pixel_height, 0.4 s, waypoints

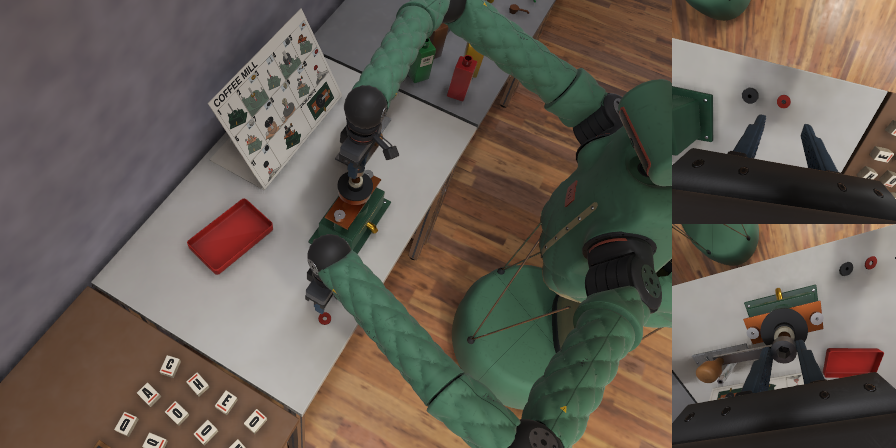R 100 1130 824, -1 100 0, -51 0 -86, 34. L 33 1254 543, 0 100 0, -51 0 -86, 50. Camera 1384, 4 86 51, 100 -4 0

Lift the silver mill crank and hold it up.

R357162270500500500467 L326297130
